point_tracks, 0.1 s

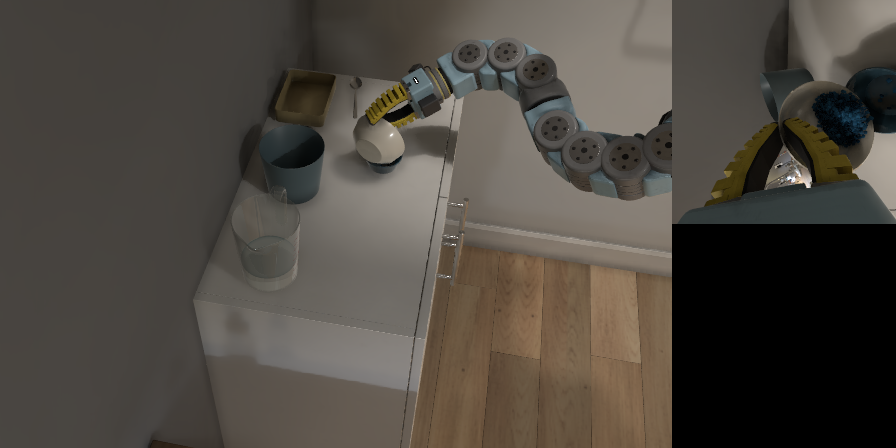R 68 -199 1567, -87 48 8, 35 50 79, 1. Base. Camera 1158, 0 -67 -74
0: (424.6, 90.7, 1.558)
1: (368.5, 117.7, 1.559)
2: (371.9, 124.3, 1.576)
base: (0.000, 0.000, 0.000)

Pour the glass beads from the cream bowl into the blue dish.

0: (426.0, 91.0, 1.565)
1: (369.7, 116.5, 1.562)
2: (372.6, 123.1, 1.578)
